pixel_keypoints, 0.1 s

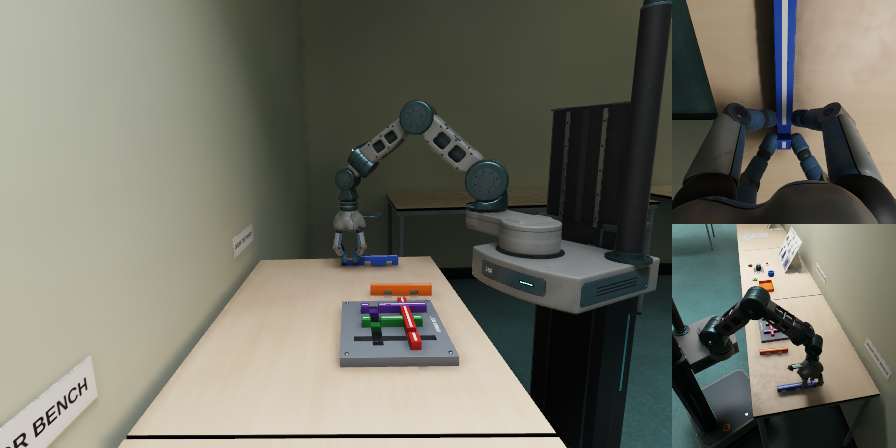R 47 109 1344, 3 98 20, -73 16 -66, 28, tips 0 -23 157, 24 0 157, 0 24 157, -24 0 157. Base. Camera 409, -3 -98 -20

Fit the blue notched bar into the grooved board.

R513482487516532486510536492t500510496i485500493m500485494r514500494 B500500500
